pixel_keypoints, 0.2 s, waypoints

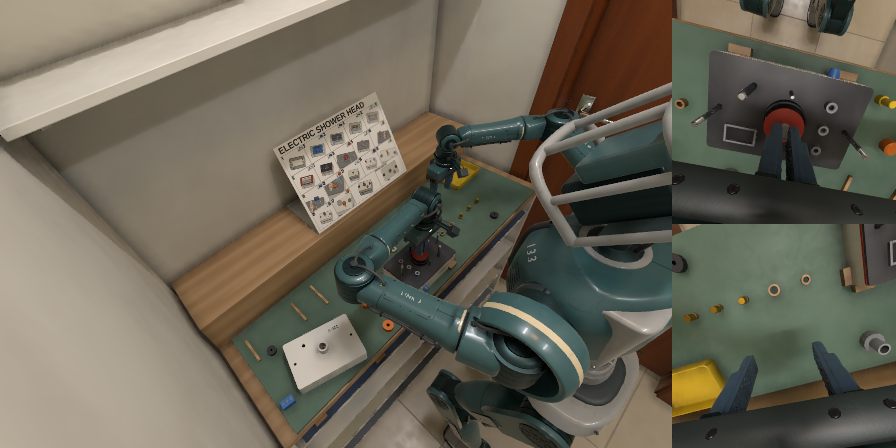R 358 -115 1120, 12 67 73, -78 52 -34, 62. L 258 78 995, 12 67 73, -74 55 -38, 6. Base. Camera 936, -13 -67 -74

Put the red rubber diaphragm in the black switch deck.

R607407500610440500594457500 L586499503581540505585536501 B500500500
